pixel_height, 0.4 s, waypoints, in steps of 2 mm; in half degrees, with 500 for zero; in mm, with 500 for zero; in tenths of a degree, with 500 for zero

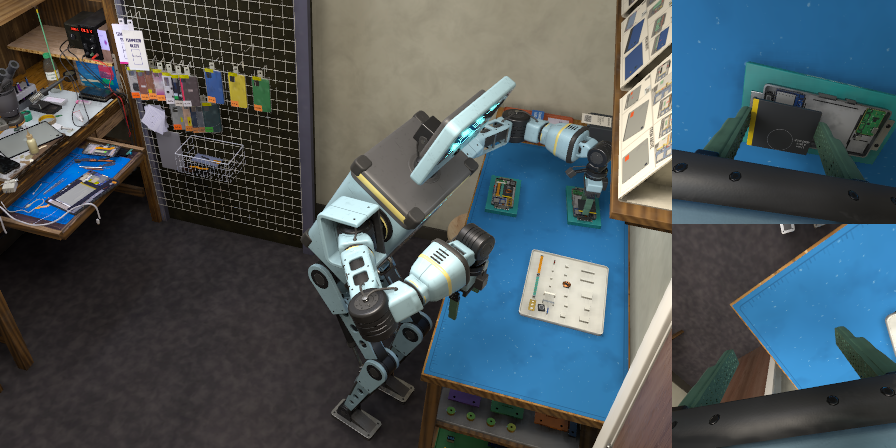R 338 1272 1188, 0 100 0, 61 0 79, 110. L 861 1419 1777, -1 100 0, 24 0 97, 71. Base. Camera 2329, 0 65 76, 100 0 0

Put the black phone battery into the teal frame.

R463300528 L583196449500499499497 B500500500
